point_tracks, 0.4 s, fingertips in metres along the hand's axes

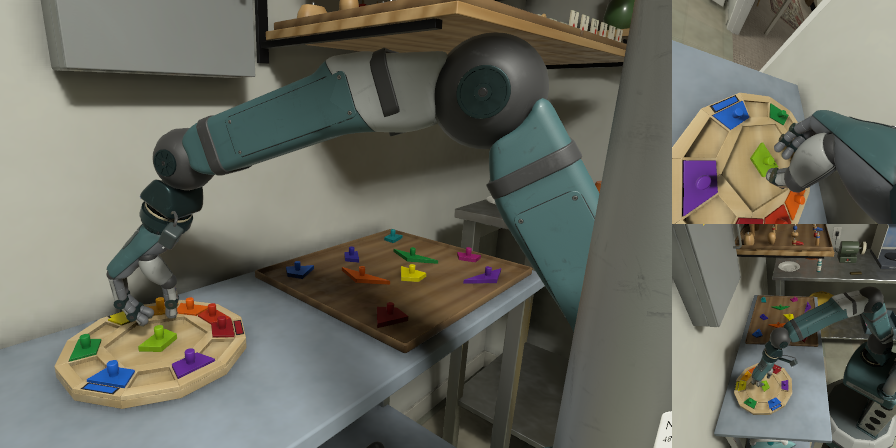R -258 126 630, 19 89 42, -98 15 13, 24, tips 15 27 124, 24 66 125, 6 66 125. Base. Camera 367, 1 -96 -28
0: (122.9, 238.1, 0.580)
1: (170.0, 308.8, 0.627)
2: (141.7, 312.5, 0.633)
3 thumb: (0.015, 0.027, 0.124)
4 index: (0.024, 0.066, 0.125)
5 middle: (0.006, 0.066, 0.125)
base: (0.000, 0.000, 0.000)

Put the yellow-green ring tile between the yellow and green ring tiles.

0: (147.0, 230.1, 0.598)
1: (169.1, 312.4, 0.623)
2: (146.2, 306.8, 0.640)
